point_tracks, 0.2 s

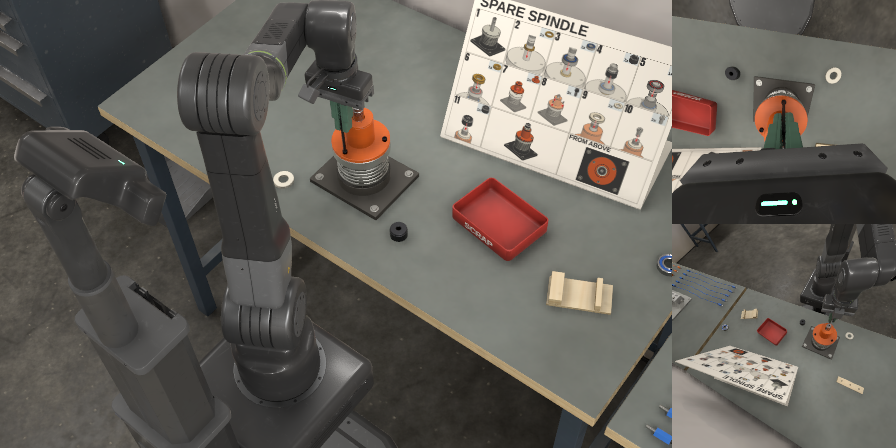R 13 -182 1622, 8 62 78, -88 -32 35, 4. Base. Camera 1349, -9 -62 -78
0: (337.0, 72.5, 1.528)
1: (348.4, 124.2, 1.617)
2: (336.5, 120.4, 1.626)
base: (0.000, 0.000, 0.000)

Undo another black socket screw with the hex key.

0: (335.4, 72.1, 1.530)
1: (346.4, 121.9, 1.622)
2: (335.3, 122.8, 1.623)
